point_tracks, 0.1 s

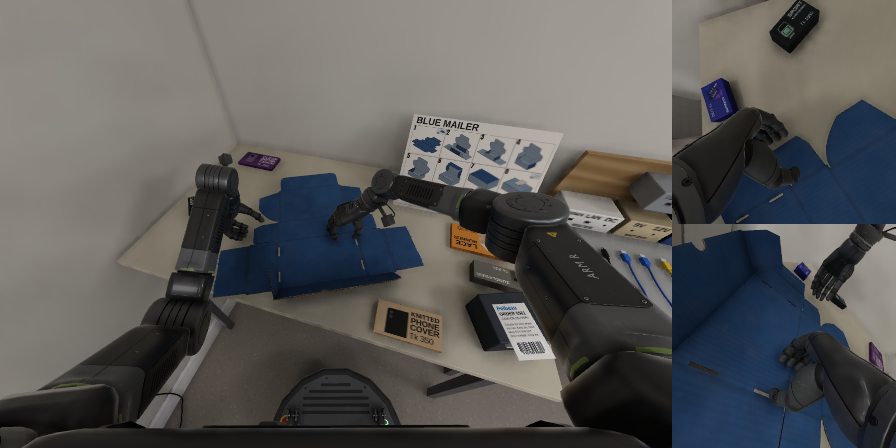R 30 39 745, -3 65 76, -100 4 -7, 42, tips 15 18 124, 22 74 125, 4 75 125, -13 75 122, -27 77 109. L -260 -1 729, 50 36 79, 85 -38 -36, 52, tips 15 -14 124, 21 -80 126, 4 -80 125, -12 -81 122, -27 -82 110. Base. Head 0 49. Camera 1411, 0 -65 -76
0: (346.9, 209.1, 0.653)
1: (354.0, 234.9, 0.747)
2: (334.7, 235.7, 0.743)
3: (0.015, 0.018, 0.124)
4: (0.022, 0.074, 0.125)
5: (0.004, 0.075, 0.125)
6: (-0.013, 0.075, 0.122)
7: (-0.027, 0.077, 0.109)
10: (216.4, 206.6, 0.634)
11: (259.5, 218.3, 0.716)
12: (242.9, 226.9, 0.742)
13: (0.015, -0.014, 0.124)
14: (0.021, -0.080, 0.126)
15: (0.004, -0.080, 0.125)
16: (-0.012, -0.081, 0.122)
17: (-0.027, -0.082, 0.110)
base: (0.000, 0.000, 0.000)
head: (-0.002, 0.849)

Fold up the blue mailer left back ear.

0: (346.8, 212.0, 0.661)
1: (354.5, 237.0, 0.754)
2: (335.4, 238.0, 0.751)
3: (0.014, 0.018, 0.124)
4: (0.021, 0.076, 0.126)
6: (-0.013, 0.075, 0.121)
7: (-0.028, 0.078, 0.109)
10: (216.9, 207.1, 0.636)
11: (259.9, 218.6, 0.718)
12: (243.1, 227.3, 0.744)
13: (0.015, -0.013, 0.125)
16: (-0.012, -0.081, 0.121)
17: (-0.027, -0.083, 0.110)
head: (0.000, 0.848)
